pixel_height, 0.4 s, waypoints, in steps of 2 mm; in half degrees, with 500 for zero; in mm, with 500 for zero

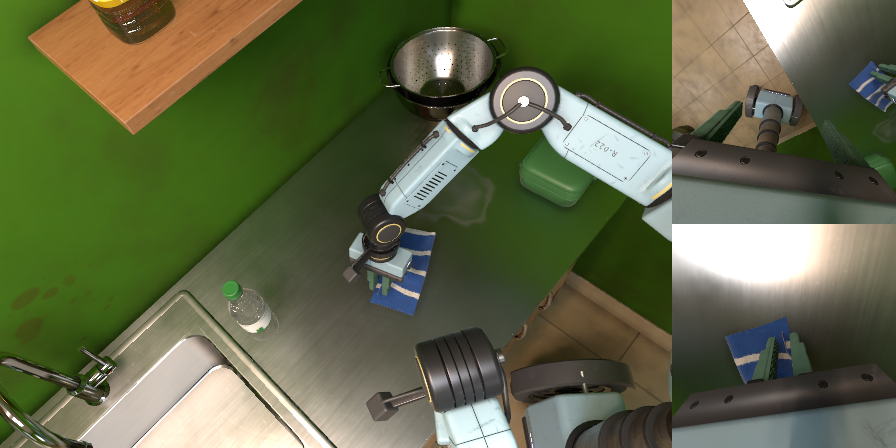R -65 977 410, -10 98 -19, -89 0 46, 18. L 37 724 124, 0 100 0, -1 0 100, 110. Camera 1910, -14 86 50, 99 16 0

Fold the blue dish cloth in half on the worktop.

R379285465500500500482 L449406593
